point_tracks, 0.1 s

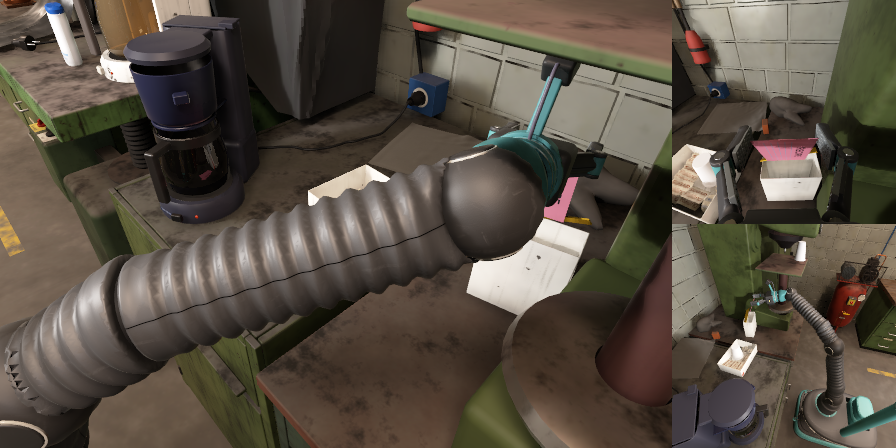R 237 -89 494, 57 -32 76, 82 34 -47, 75. Camera 1306, -1 -78 -62
0: (522.1, 167.1, 0.403)
1: (506.3, 132.7, 0.516)
2: (595.1, 154.7, 0.472)

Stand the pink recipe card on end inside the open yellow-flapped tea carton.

0: (516.7, 188.5, 0.426)
1: (503.7, 157.6, 0.541)
2: (581.9, 180.4, 0.500)
